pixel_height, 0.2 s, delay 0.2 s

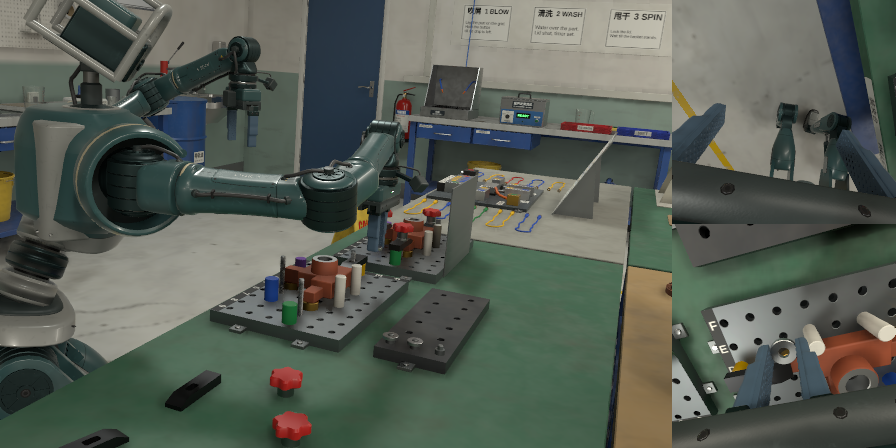R 101 347 1284, 0 100 -1, -41 -1 -91, 23. L -217 204 1650, 0 100 0, 52 0 -86, 110. Base. Camera 467, 2 24 97, 100 -7 0

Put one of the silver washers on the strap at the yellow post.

R357235119500500500477 L240138263500500500500
